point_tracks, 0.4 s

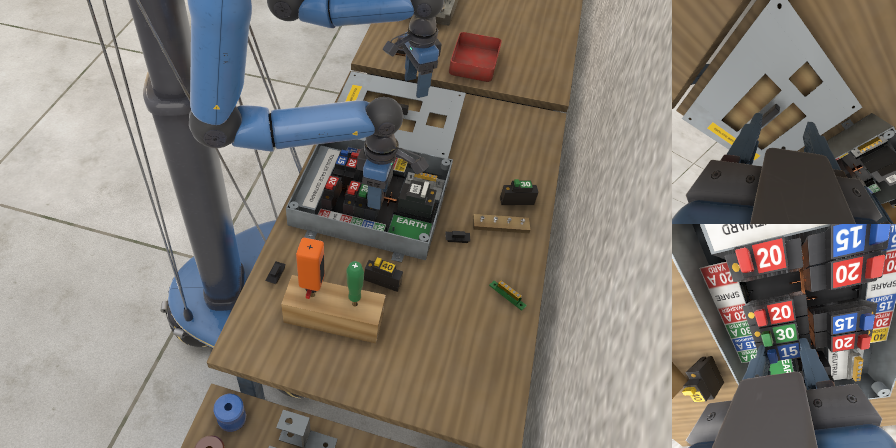R 92 -65 1381, 0 63 77, 31 -74 60, 43. L 198 -346 1544, 0 63 78, 33 73 -60, 60. Base. Camera 1102, 0 -63 -78
0: (379.7, 154.2, 1.288)
1: (372.8, 203.7, 1.361)
2: (380.4, 183.4, 1.400)
10: (420.6, 40.7, 1.451)
11: (422.2, 92.4, 1.520)
12: (409.0, 72.9, 1.568)
base: (0.000, 0.000, 0.000)

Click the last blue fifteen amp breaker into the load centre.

0: (379.1, 159.1, 1.299)
1: (372.8, 206.4, 1.375)
2: (379.2, 189.2, 1.408)
10: (420.6, 40.8, 1.451)
11: (422.2, 92.4, 1.520)
12: (409.0, 72.9, 1.568)
